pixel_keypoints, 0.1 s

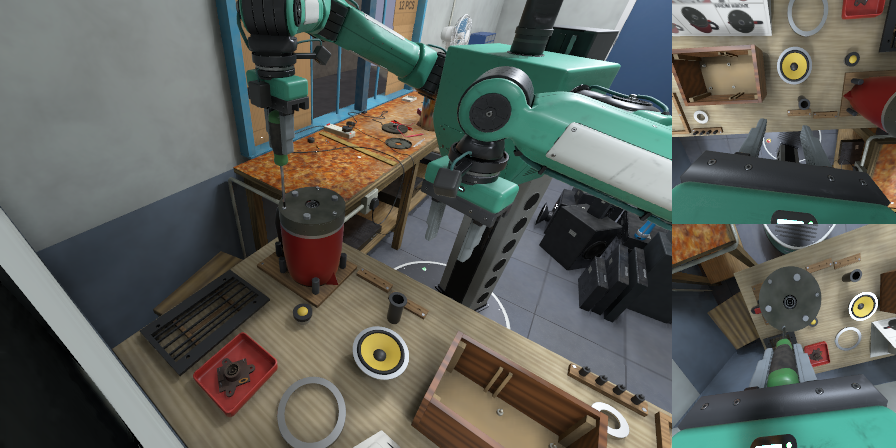R -104 -151 574, -4 79 61, 72 45 -53, 29. L 175 28 475, -4 79 61, -63 -49 60, 50. Base. Camera 602, 4 -79 -61

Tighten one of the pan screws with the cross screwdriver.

R438276499439378481449380519 L634423500 B500500500
